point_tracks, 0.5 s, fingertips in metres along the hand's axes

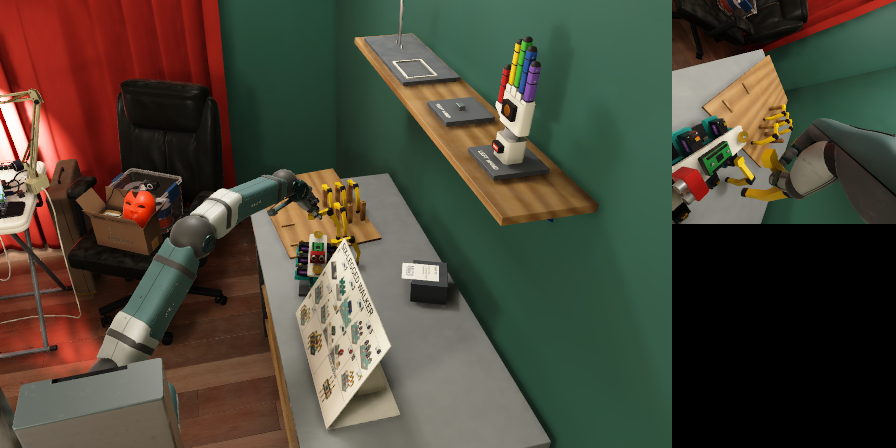R -53 -31 1783, 53 66 53, -9 -58 81, 0, tips 15 37 124, 16 57 125, 7 45 63. Base. Camera 1258, 0 -81 -58
0: (295.1, 185.4, 1.720)
1: (317.7, 214.6, 1.775)
2: (317.3, 210.9, 1.791)
3 thumb: (0.015, 0.037, 0.124)
4 index: (0.016, 0.057, 0.125)
5 middle: (0.007, 0.045, 0.063)
base: (0.000, 0.000, 0.000)

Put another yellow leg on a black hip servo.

0: (316.1, 208.1, 1.765)
1: (337.9, 236.0, 1.819)
2: (337.7, 232.0, 1.835)
3 thumb: (0.019, 0.065, 0.110)
4 index: (0.022, 0.030, 0.111)
